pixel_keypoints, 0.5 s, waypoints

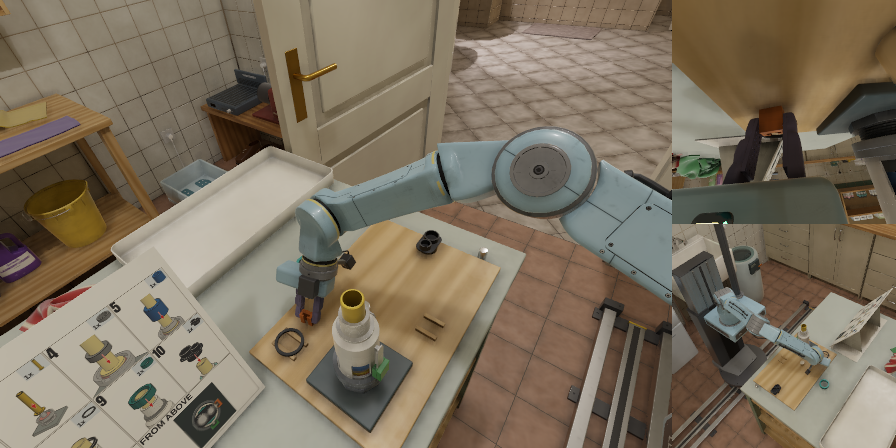R -42 171 659, -11 94 32, 90 23 -37, 24. Camera 603, -9 -73 -68

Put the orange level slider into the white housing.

R482515435471606433480612446
